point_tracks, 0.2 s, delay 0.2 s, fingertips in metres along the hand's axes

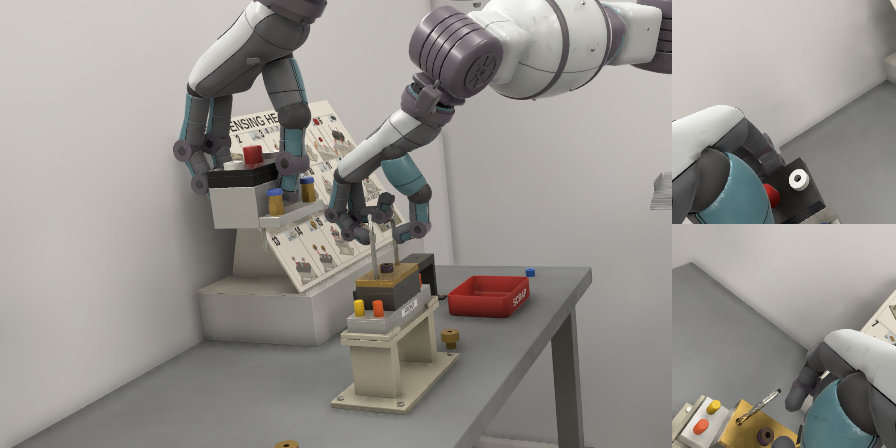R 61 24 1048, 16 96 25, -88 2 48, 15, tips 24 33 134, 26 83 135, 8 54 93. L -76 -40 796, 11 98 19, 88 -1 -47, 44, tips 21 -25 153, 29 -89 154, 6 -90 155. Camera 404, -11 -98 -18
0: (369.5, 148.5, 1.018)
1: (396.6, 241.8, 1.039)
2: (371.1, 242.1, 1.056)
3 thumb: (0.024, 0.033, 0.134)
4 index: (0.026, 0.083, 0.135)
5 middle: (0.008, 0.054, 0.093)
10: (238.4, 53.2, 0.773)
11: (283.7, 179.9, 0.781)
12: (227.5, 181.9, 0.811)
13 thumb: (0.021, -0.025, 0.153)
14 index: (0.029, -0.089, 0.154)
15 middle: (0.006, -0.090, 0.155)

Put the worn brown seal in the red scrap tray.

0: (370.8, 153.4, 1.018)
1: (397.8, 246.7, 1.039)
2: (372.1, 246.9, 1.056)
3 thumb: (0.024, 0.033, 0.133)
4 index: (0.026, 0.084, 0.135)
10: (238.9, 50.1, 0.772)
11: (277.5, 177.1, 0.783)
12: (234.1, 178.8, 0.807)
13 thumb: (0.023, -0.051, 0.147)
14 index: (0.029, -0.072, 0.150)
15 middle: (0.006, -0.080, 0.151)
